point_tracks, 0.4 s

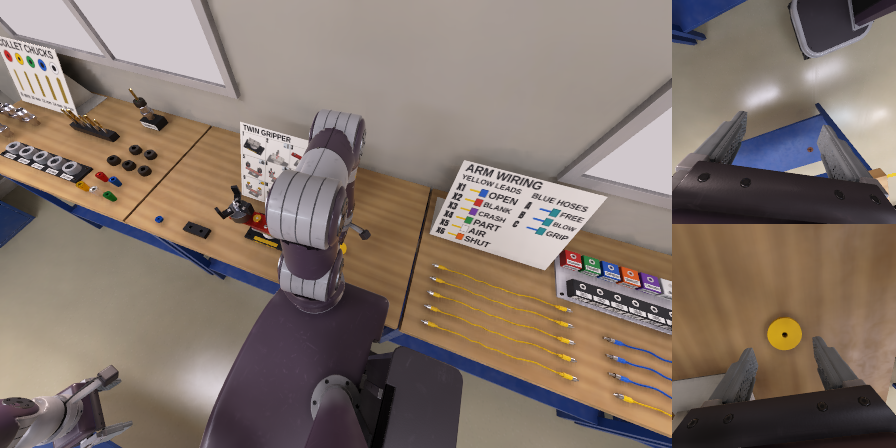R 13 59 875, -1 50 87, -34 81 -47, 70. L -497 411 553, 0 49 87, 60 70 -39, 89. Base. Head -69 61. Camera 866, 0 -49 -87
0: (339.4, 222.8, 0.770)
1: (342.7, 229.1, 0.896)
2: (334.2, 250.4, 0.853)
10: (64.2, 415.0, 0.448)
11: (121.6, 429.5, 0.532)
12: (109.7, 381.6, 0.574)
base: (0.000, 0.000, 0.000)
head: (-1.207, 1.058)

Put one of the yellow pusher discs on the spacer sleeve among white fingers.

0: (339.0, 228.3, 0.799)
1: (342.4, 233.4, 0.925)
2: (334.1, 254.3, 0.883)
10: (64.2, 415.0, 0.448)
11: (121.5, 429.6, 0.532)
12: (109.6, 381.6, 0.574)
